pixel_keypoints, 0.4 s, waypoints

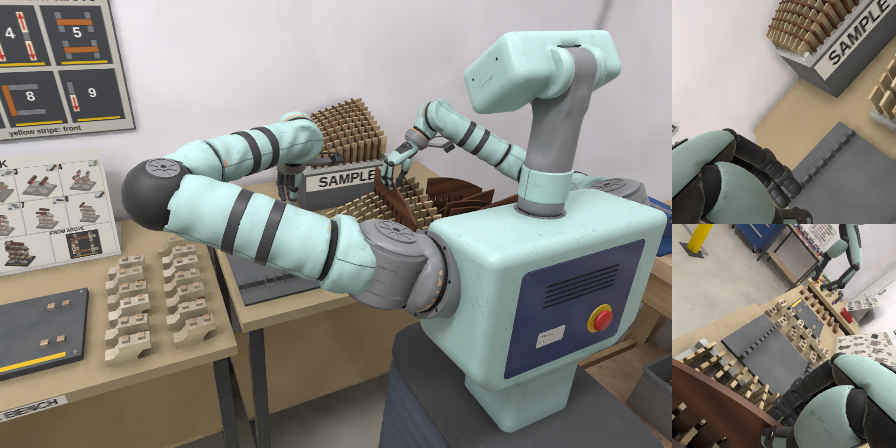R 150 -101 1103, -10 86 50, -91 13 -40, 2, tips 12 32 105, 18 46 106, 4 46 106. L -101 -54 920, -4 85 53, 40 50 -77, 12, tips 13 -27 105, 18 -51 105, 3 -52 105. Base. Camera 658, 4 -85 -52

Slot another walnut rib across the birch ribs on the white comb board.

R564379503559444502554445504t500509497i500495498m500496498 L452384500455468497451456503t500500500m500500500 B500500500
